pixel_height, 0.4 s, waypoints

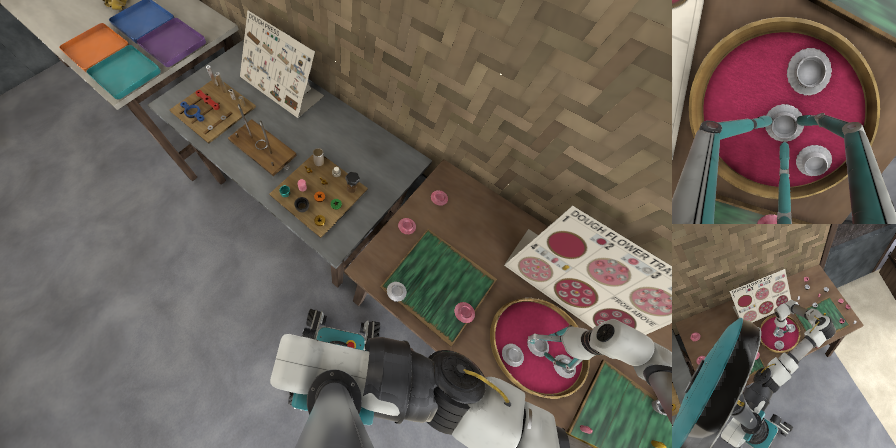R 660 1041 22, 0 100 0, -75 0 -67, 45, tips 0 -28 199, 25 15 199, -25 15 199. Base. Camera 1077, -1 92 39, 100 1 0

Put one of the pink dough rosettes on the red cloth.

R537329086500500500517t500491500i508504500m493504500 B500500500
